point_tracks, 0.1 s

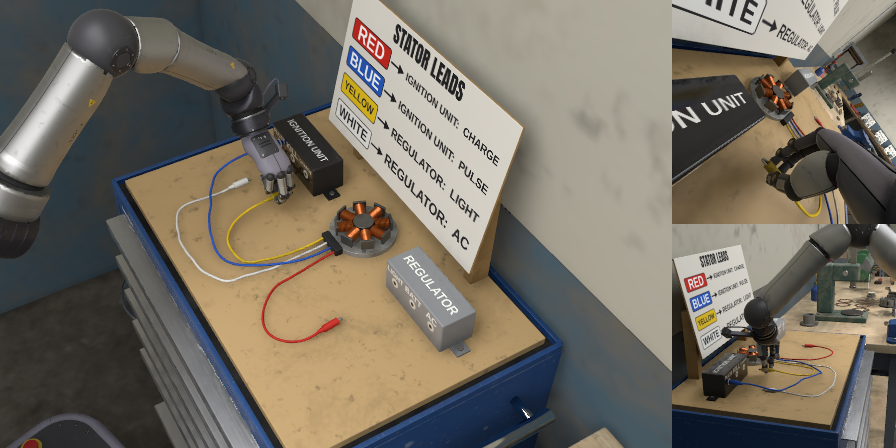R -96 -55 1508, 1 70 71, 55 59 -59, 5, tips 12 30 104, 21 48 105, 4 48 105, -8 36 47. Base. Camera 1067, 0 -70 -71
0: (273.7, 135.1, 1.423)
1: (273.7, 186.2, 1.516)
2: (281.4, 194.8, 1.501)
3: (0.012, 0.030, 0.104)
4: (0.021, 0.048, 0.105)
5: (0.004, 0.048, 0.105)
6: (-0.008, 0.036, 0.047)
base: (0.000, 0.000, 0.000)

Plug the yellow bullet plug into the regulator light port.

0: (274.3, 133.2, 1.418)
1: (274.9, 185.4, 1.509)
2: (281.1, 192.3, 1.498)
3: (0.015, 0.054, 0.094)
4: (0.018, 0.036, 0.101)
5: (0.005, 0.036, 0.100)
